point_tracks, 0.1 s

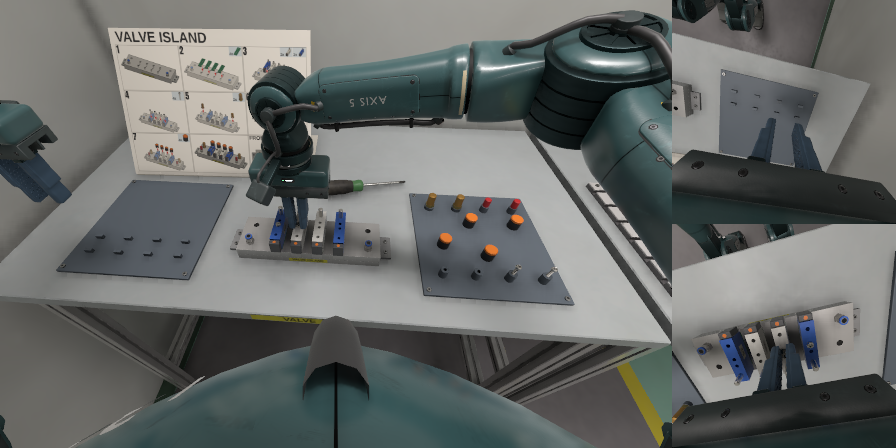R -66 -7 496, 0 68 74, -100 -5 5, 8. L -410 -45 408, 0 67 75, -100 -5 5, 24. Base. Head 0 48. Camera 429, 0 -67 -74
0: (288.7, 161.2, 0.407)
1: (305.0, 219.6, 0.495)
2: (289.1, 218.8, 0.497)
10: (-34.5, 110.5, 0.319)
11: (32.0, 190.6, 0.410)
12: (61.4, 192.0, 0.407)
base: (0.000, 0.000, 0.000)
head: (0.000, 0.838)

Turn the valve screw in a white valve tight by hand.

0: (288.2, 161.2, 0.408)
1: (301.5, 221.4, 0.492)
2: (292.2, 217.0, 0.499)
10: (-34.3, 110.5, 0.319)
11: (32.2, 190.6, 0.410)
12: (61.5, 192.0, 0.407)
